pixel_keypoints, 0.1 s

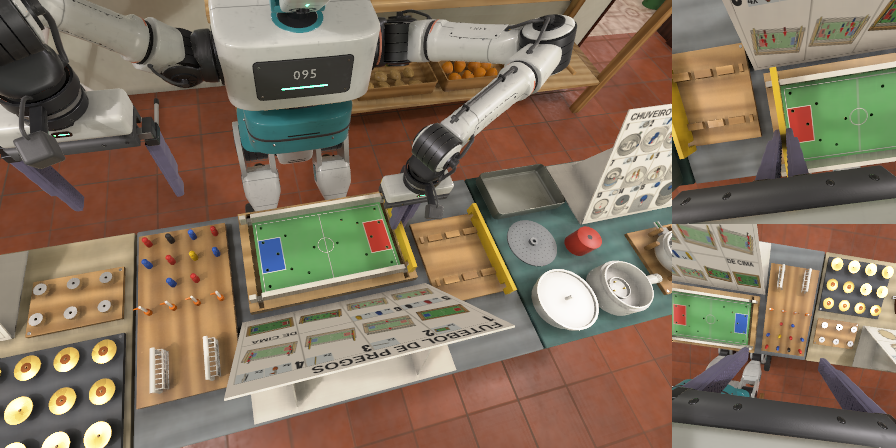R -306 -46 508, -8 46 89, -97 17 -18, 128. L 141 -4 789, -8 46 88, -97 17 -18, 9. Base. Camera 747, 8 -46 -89

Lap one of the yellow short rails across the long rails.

L575455503556498503564495501
